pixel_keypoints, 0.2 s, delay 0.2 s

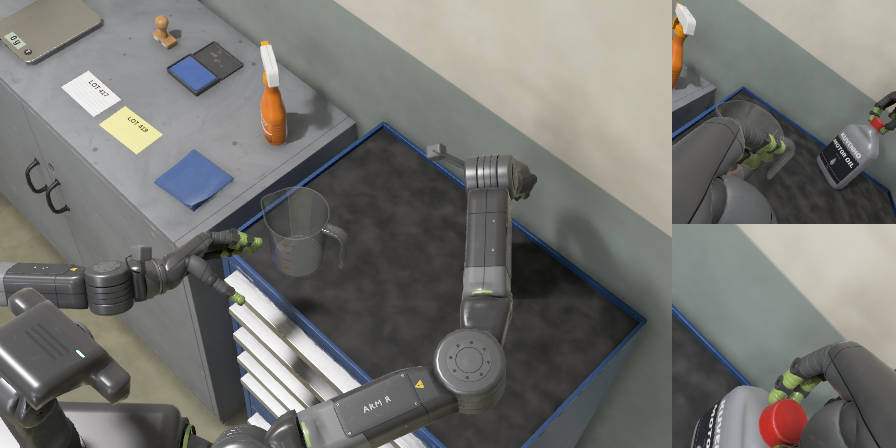R 273 -38 1580, -1 56 83, 54 -69 48, 29, tips 4 25 123, 25 66 125, 7 71 125, -10 42 56, -22 42 51. L -147 75 1502, 92 35 18, -18 80 -57, 96, tips 15 9 124, 21 -102 125, 4 -103 125, -13 -103 121, -28 -102 103. Camera 1480, 1 -58 -81

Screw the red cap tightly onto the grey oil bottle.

R667402501651477503660456498t510537485i496480493m499480492r500500500l501499501 L341530500t500500500i500501500m500500500r500500500l499500501
